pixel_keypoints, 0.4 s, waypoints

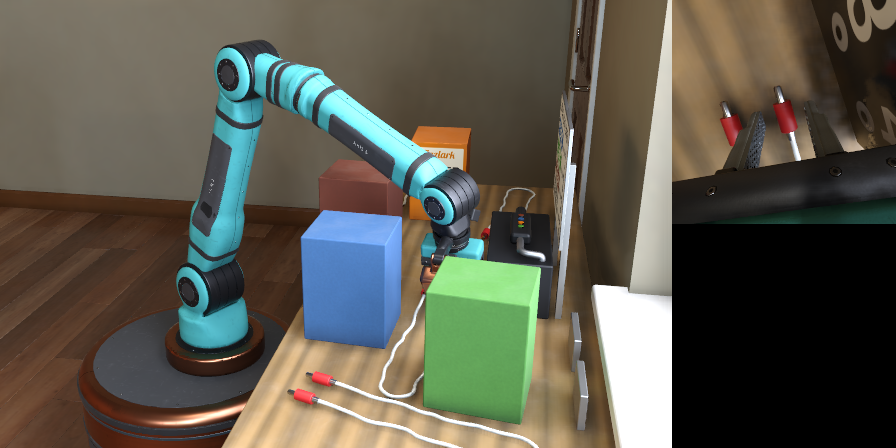R 232 132 1548, 12 81 58, 93 12 -36, 42. Base. Camera 717, -2 -93 -37

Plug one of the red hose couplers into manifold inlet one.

R614528500611599496621601505
